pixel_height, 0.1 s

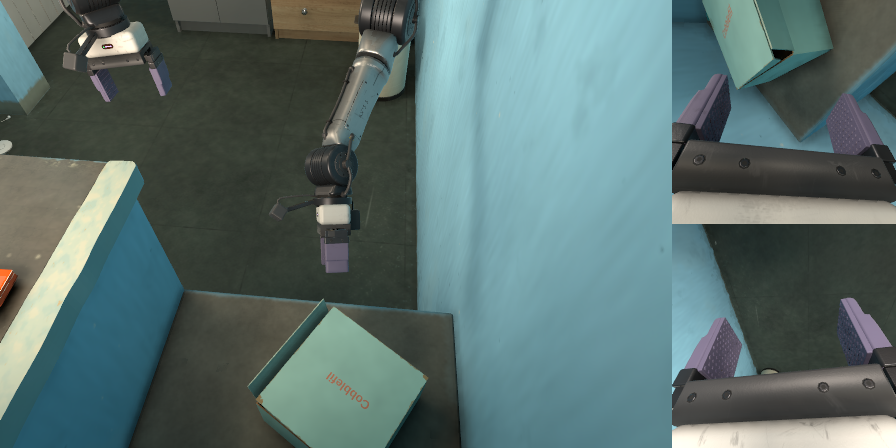R -359 486 696, 13 98 -14, -99 13 2, 94. L -6 692 460, 3 66 -75, -10 75 66, 94. Base. Camera 863, 0 78 62, 100 0 0

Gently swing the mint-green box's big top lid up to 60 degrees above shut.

R135087378 L331268165490503493500 B500500500
